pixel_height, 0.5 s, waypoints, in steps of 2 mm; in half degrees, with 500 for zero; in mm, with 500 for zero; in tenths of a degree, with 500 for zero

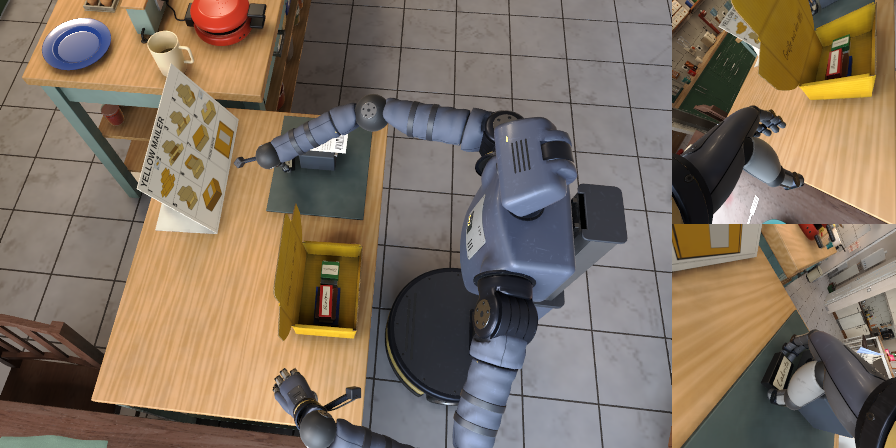R -188 1419 898, 26 97 2, -7 0 100, 52, tips 15 12 124, 24 80 125, 6 79 125, -10 41 62, -21 39 56. L -111 1302 171, 0 100 0, 58 0 -82, 80, tips 15 1 125, 21 -94 125, 4 -94 126, -13 -95 122, -27 -96 107. Base. Camera 2304, -2 90 43, 100 3 0

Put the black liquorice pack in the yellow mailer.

R285155456500500500485t502524496i499487498m500487497r500501495l500501496 L302393501t500500500i500500500m500500500r500500500l500500500 B500500500
